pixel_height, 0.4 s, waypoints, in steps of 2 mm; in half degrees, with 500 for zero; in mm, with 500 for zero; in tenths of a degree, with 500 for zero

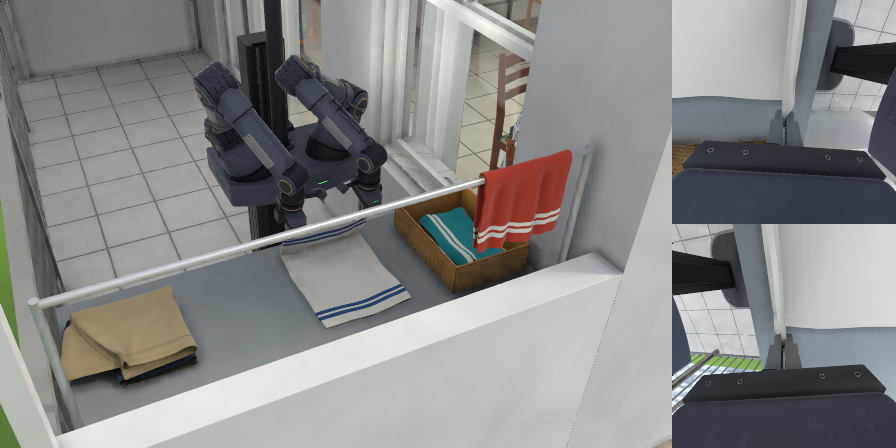R -137 1224 1568, -9 98 19, 42 21 -88, 3. L 74 1224 1669, -9 98 18, -43 -21 88, 3. Base. Camera 2143, 0 60 80, 100 0 0

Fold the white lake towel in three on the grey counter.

R292246448514500506498 L366224448514500506498 B500500500
